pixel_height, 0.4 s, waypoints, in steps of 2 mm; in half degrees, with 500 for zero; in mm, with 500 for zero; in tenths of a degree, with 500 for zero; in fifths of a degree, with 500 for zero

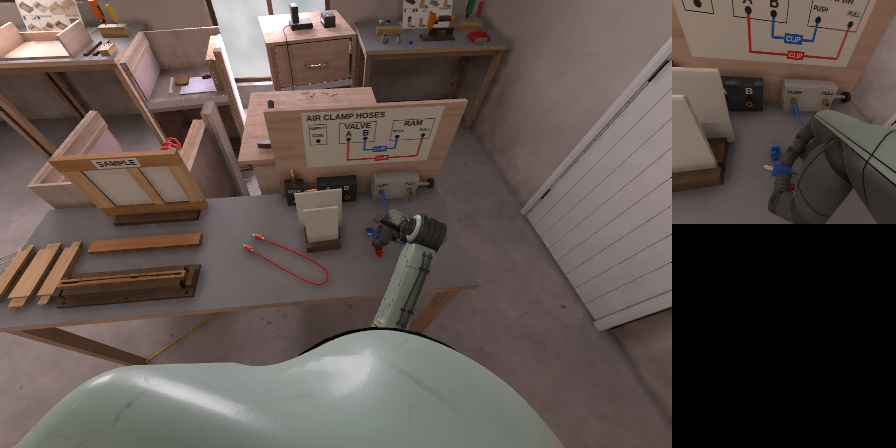R 127 700 469, -43 90 4, 35 13 93, 3, tips 23 39 128, 25 67 130, 8 54 75, -14 52 67. Base. Head 28 53. Camera 1601, 0 80 60, 100 0 0

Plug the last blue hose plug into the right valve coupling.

R372224453477552511497t503524487i505479486m500500500r500500500 B500500500
